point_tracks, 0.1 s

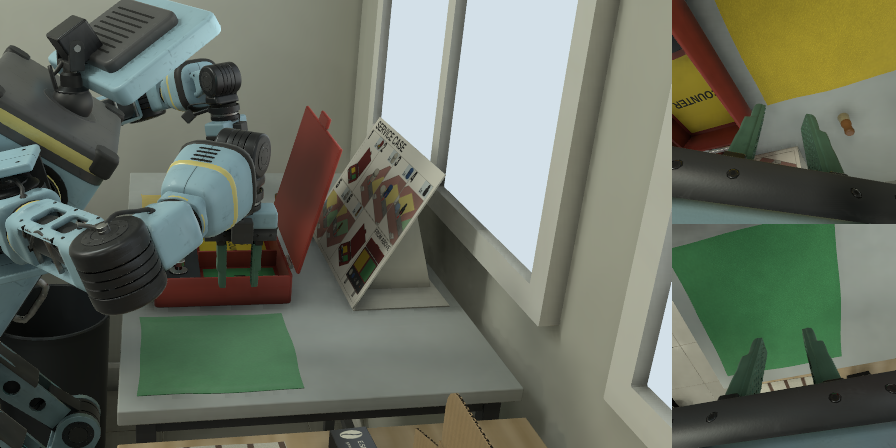R -156 87 1322, -7 93 35, 98 -1 22, 39. L -233 -117 1861, 9 95 29, 35 -31 88, 40. Base. Camera 1533, 7 -93 -36
0: (239.4, 206.8, 1.279)
1: (218.4, 277.7, 1.315)
2: (255.6, 276.9, 1.328)
10: (224.5, 118.3, 1.826)
11: (237.4, 167.7, 1.888)
12: (225.0, 174.4, 1.835)
base: (0.000, 0.000, 0.000)

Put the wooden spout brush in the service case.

0: (239.5, 206.8, 1.279)
1: (218.4, 277.8, 1.315)
2: (255.7, 276.9, 1.328)
10: (237.8, 117.8, 1.858)
11: (248.7, 165.7, 1.924)
12: (240.2, 172.9, 1.870)
